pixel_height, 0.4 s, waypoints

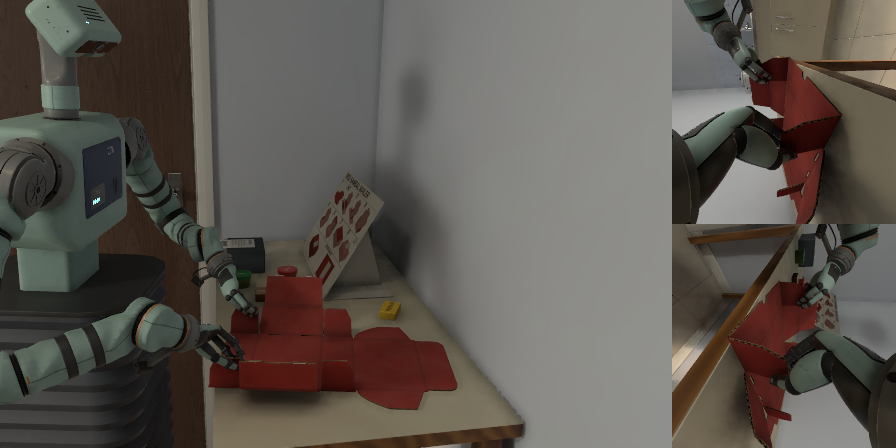R -172 553 940, 69 72 0, 13 -12 98, 0, tips 12 32 104, 18 42 104, 3 44 105. L -171 552 1162, 70 72 0, -13 12 98, 0, tips 13 -34 104, 18 -43 104, 6 -45 105. Base. Camera 610, 1 28 96, 100 -3 0

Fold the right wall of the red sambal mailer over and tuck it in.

R242362057501500533501t505530483i498481489m501488492 L257311058499500534500t505471483i498519490m498512494 B500500500
